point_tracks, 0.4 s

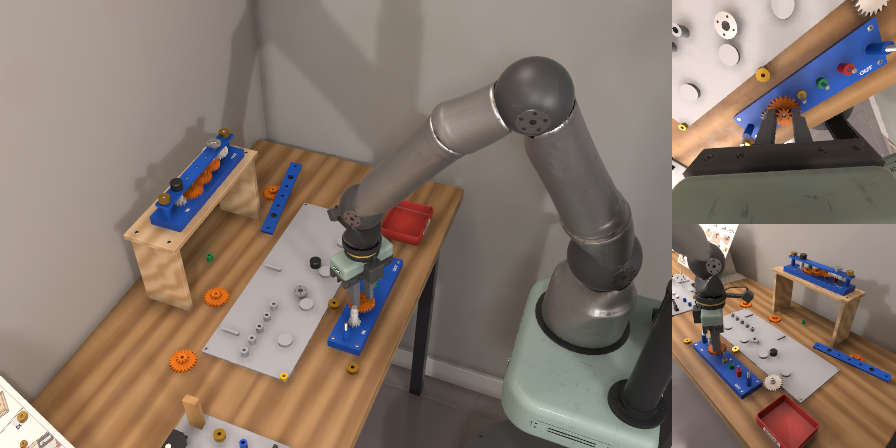R 48 136 1289, 2 74 67, 80 -42 43, 22. Camera 1025, -2 -74 -67
0: (360.8, 249.4, 1.208)
1: (351.8, 299.9, 1.280)
2: (369.1, 289.8, 1.298)

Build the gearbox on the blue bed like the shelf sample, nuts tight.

0: (360.8, 253.1, 1.215)
1: (356.4, 300.5, 1.291)
2: (364.6, 295.6, 1.299)
